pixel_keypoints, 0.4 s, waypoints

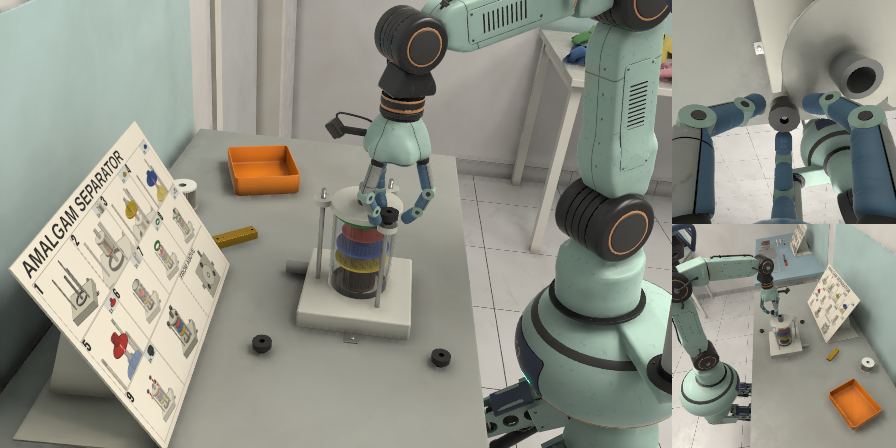R 77 -20 981, -7 86 50, 69 -32 65, 39, tips 0 -28 147, 24 14 147, -24 13 147. Base. Camera 685, 7 -86 -51

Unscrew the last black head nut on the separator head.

R561365500543482511560474489t500509500i493496500m508496500 B500500500
